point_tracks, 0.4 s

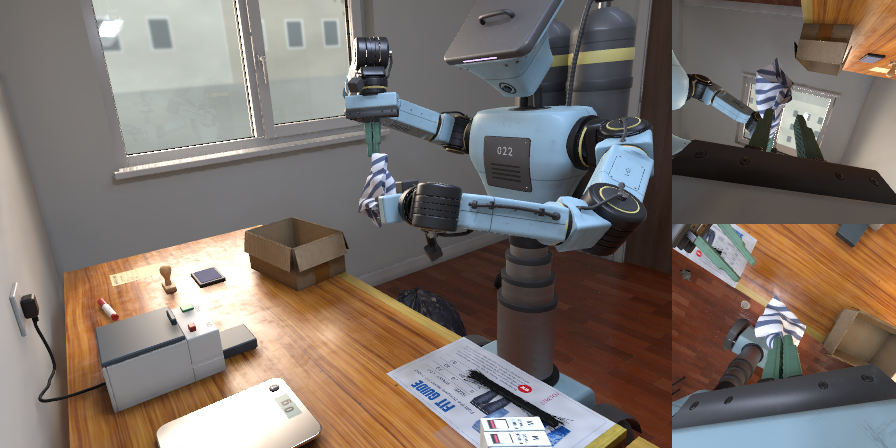R 84 -161 995, 4 99 13, -97 1 25, 2. L 110 -38 888, -21 -6 98, -97 15 -20, 30. Camera 510, -9 -95 -30
0: (370.9, 94.8, 0.979)
1: (377.6, 150.2, 0.992)
2: (367.9, 150.7, 0.998)
10: (413.9, 205.1, 0.771)
11: (378.8, 205.5, 0.883)
12: (402.4, 201.9, 0.893)

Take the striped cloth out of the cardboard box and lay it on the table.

0: (370.9, 94.8, 0.979)
1: (377.2, 150.2, 0.992)
2: (368.3, 150.6, 0.997)
10: (429.3, 205.1, 0.802)
11: (385.8, 205.3, 0.904)
12: (404.9, 202.7, 0.921)
